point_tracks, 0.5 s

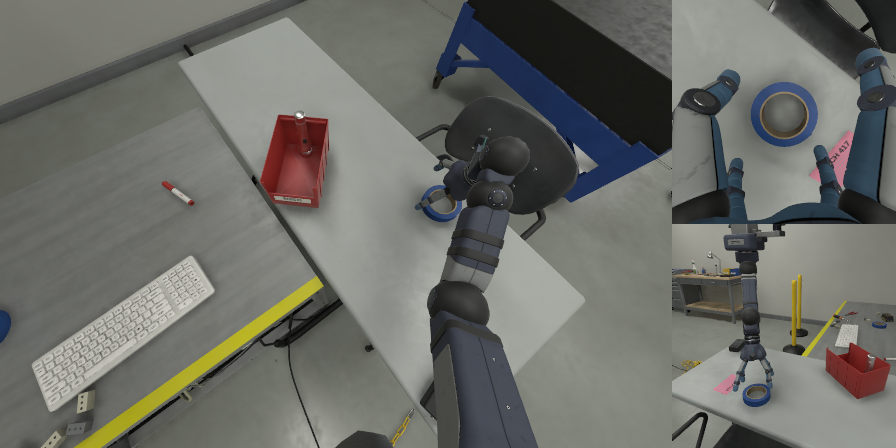R 315 -91 670, 11 9 99, 44 89 -13, 130, tips 0 -73 149, 99 0 140, 0 73 149, -98 0 140. Base. Camera 1418, 0 -38 -93
0: (469.2, 177.9, 0.552)
1: (436.6, 166.1, 0.680)
2: (464.0, 214.0, 0.661)
3: (0.000, -0.073, 0.149)
4: (0.099, 0.000, 0.140)
5: (0.000, 0.073, 0.149)
6: (-0.098, 0.000, 0.140)
base: (0.000, 0.000, 0.000)

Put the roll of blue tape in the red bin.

0: (469.1, 177.9, 0.552)
1: (434.7, 163.3, 0.682)
2: (465.6, 217.4, 0.660)
3: (0.000, -0.085, 0.147)
4: (0.085, 0.000, 0.147)
5: (0.000, 0.086, 0.147)
6: (-0.085, 0.000, 0.147)
